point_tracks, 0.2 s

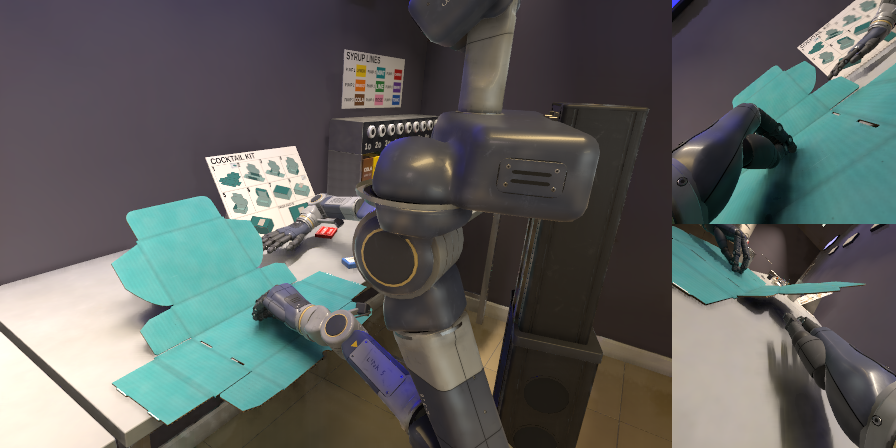R -153 116 1244, -30 95 -10, -48 -24 -84, 29, tips 55 104 74, 27 143 97, 4 154 102, -18 145 97, -40 122 85. L -137 195 905, -53 50 68, 47 85 -25, 0, tips 14 -52 121, 24 -44 123, 4 -53 127, -12 -51 122, -28 -53 110. Base. Camera 1368, 4 -95 -31
0: (295.8, 223.9, 1.256)
1: (287.9, 263.7, 1.265)
2: (278.1, 261.0, 1.223)
3: (0.055, 0.104, 0.074)
4: (0.027, 0.143, 0.097)
5: (0.004, 0.154, 0.102)
6: (-0.018, 0.145, 0.097)
7: (-0.040, 0.122, 0.085)
10: (297.6, 292.3, 0.823)
11: (273.3, 318.0, 0.902)
12: (269.2, 309.6, 0.907)
13: (0.014, -0.052, 0.121)
14: (0.024, -0.044, 0.123)
15: (0.004, -0.053, 0.127)
16: (-0.012, -0.051, 0.122)
17: (-0.028, -0.053, 0.110)
base: (0.000, 0.000, 0.000)

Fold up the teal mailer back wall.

4: (0.028, 0.144, 0.096)
5: (0.004, 0.153, 0.102)
10: (297.7, 293.3, 0.823)
11: (273.4, 318.9, 0.903)
12: (269.4, 310.5, 0.908)
13: (0.019, -0.074, 0.108)
14: (0.019, -0.034, 0.118)
15: (0.005, -0.041, 0.120)
